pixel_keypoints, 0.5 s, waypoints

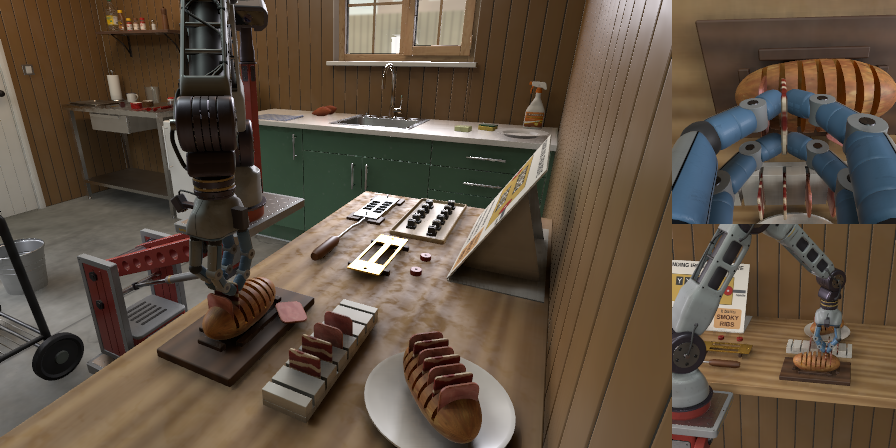R -179 94 665, -1 93 37, 45 -33 83, 0, tips 18 -6 146, 18 7 146, -18 7 146, -18 -8 146. Camera 446, 1 -93 -37

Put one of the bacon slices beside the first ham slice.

R381482498t500499500r500500500
